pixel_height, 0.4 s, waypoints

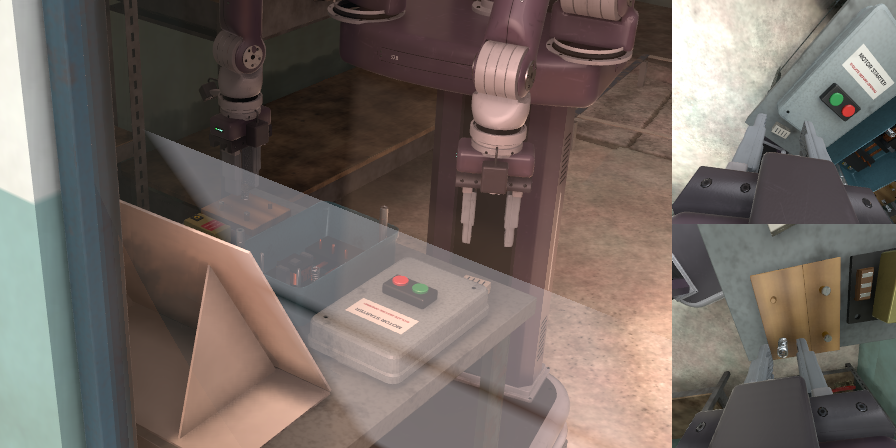R -134 787 1646, 0 100 0, -62 0 -78, 32. L 215 682 1291, 0 100 0, -99 0 14, 43. Base. Camera 827, 1 46 89, 100 -2 0

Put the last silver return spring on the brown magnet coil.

R241181040500500500468 L487231145 B500500500
